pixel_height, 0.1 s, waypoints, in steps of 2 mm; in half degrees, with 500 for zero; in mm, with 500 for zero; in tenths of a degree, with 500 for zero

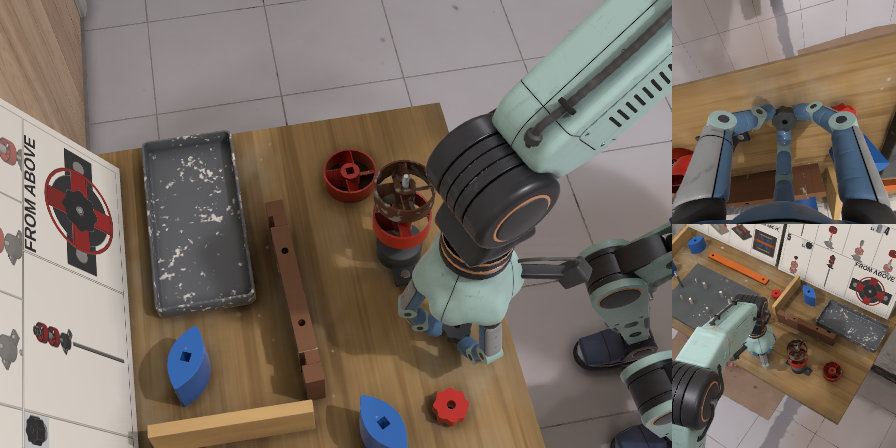R 108 793 357, 0 100 0, -53 0 -85, 23, tips 0 -20 146, 17 10 146, -16 9 146. Base. Camera 1684, -1 86 51, 100 1 0

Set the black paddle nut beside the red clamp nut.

R454327442500500500485t501509496i483490490m513496494
